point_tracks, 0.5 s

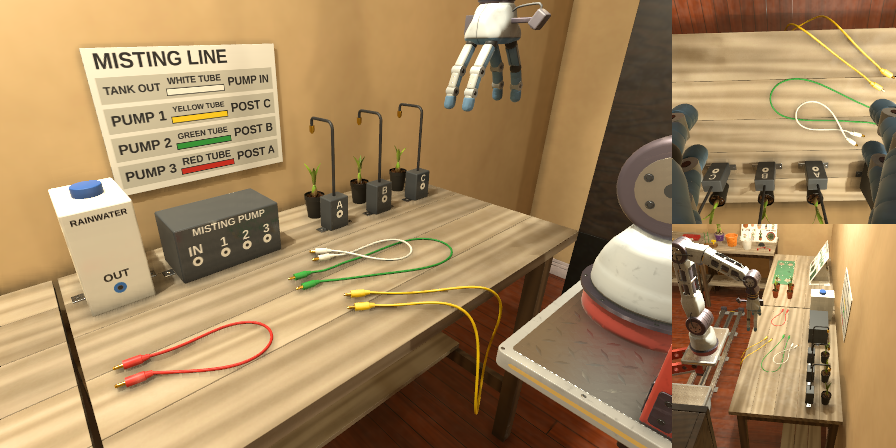R 267 -227 711, 2 91 42, -78 28 -56, 126, tips 18 -74 147, 18 74 147, -18 74 147, -18 -74 147. Base. Camera 443, -2 -91 -42
0: (493.0, 22.2, 0.660)
1: (505.2, 93.1, 0.752)
2: (458.4, 101.1, 0.670)
3: (0.018, -0.074, 0.147)
4: (0.018, 0.074, 0.147)
5: (-0.018, 0.074, 0.147)
6: (-0.018, -0.074, 0.147)
base: (0.000, 0.000, 0.000)

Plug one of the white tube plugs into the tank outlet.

0: (461.7, 50.6, 0.691)
1: (469.9, 116.7, 0.783)
2: (433.9, 124.7, 0.696)
3: (0.018, -0.063, 0.147)
4: (0.018, 0.063, 0.147)
5: (-0.018, 0.063, 0.147)
6: (-0.018, -0.063, 0.147)
